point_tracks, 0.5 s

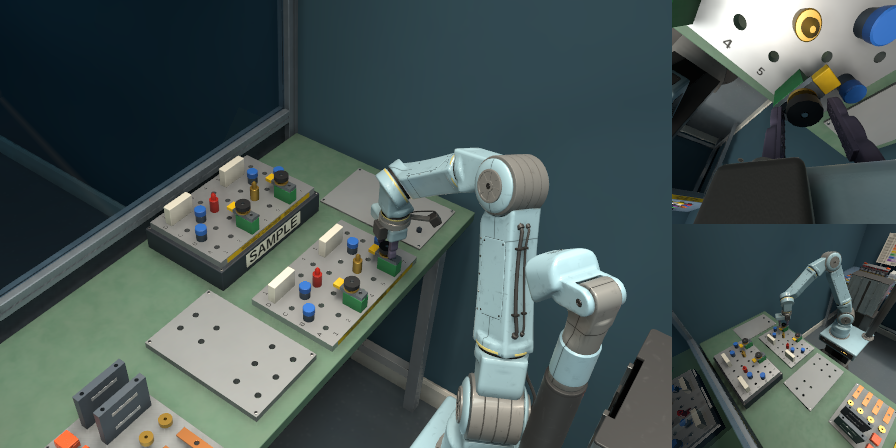R 123 62 1647, -3 75 66, -38 -62 69, 44. Base. Camera 2070, 4 -75 -66
0: (394.6, 209.6, 1.568)
1: (396.2, 259.9, 1.626)
2: (384.0, 241.5, 1.669)
base: (0.000, 0.000, 0.000)

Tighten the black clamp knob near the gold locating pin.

0: (396.5, 207.8, 1.573)
1: (402.5, 255.8, 1.636)
2: (381.2, 241.6, 1.669)
